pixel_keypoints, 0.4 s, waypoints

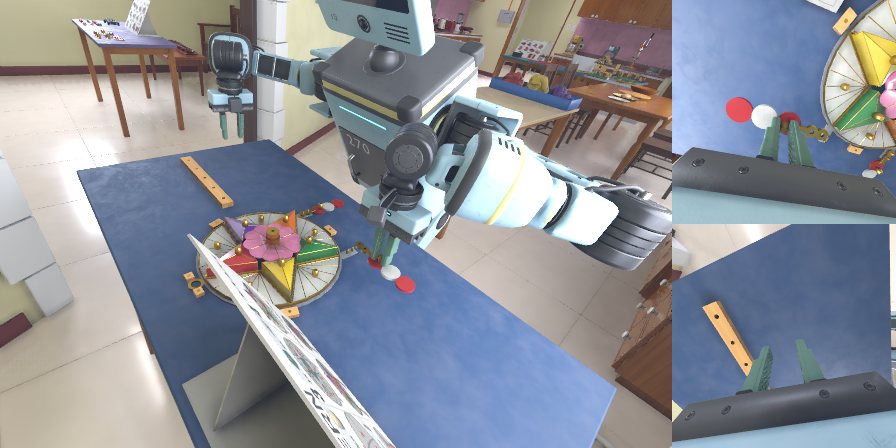R -303 -264 957, -13 80 58, 84 -22 50, 34. L 85 59 604, -13 80 58, -70 -49 52, 13. Base. Camera 495, 14 -80 -58

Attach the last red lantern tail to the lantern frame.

R395300500388365500406363500 L561464501542541495549550506 B424537499
